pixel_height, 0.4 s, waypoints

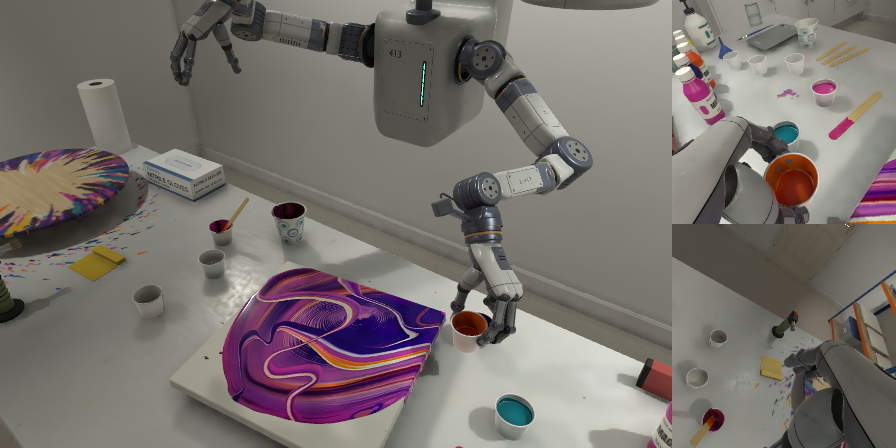R -263 277 988, 0 100 0, -79 0 -61, 96, tips 15 -12 123, 21 106 124, 4 106 125, -13 107 122, -28 104 102. L 208 572 556, -34 91 -24, -57 0 82, 44, tips 15 -15 125, 24 -74 125, 6 -72 125, -10 -42 57, -22 -41 52. Camera 683, -1 55 83, 100 2 0

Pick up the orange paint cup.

R210073407 L411274145500551502485t500492499i500504500m500503499r500500500l501501500
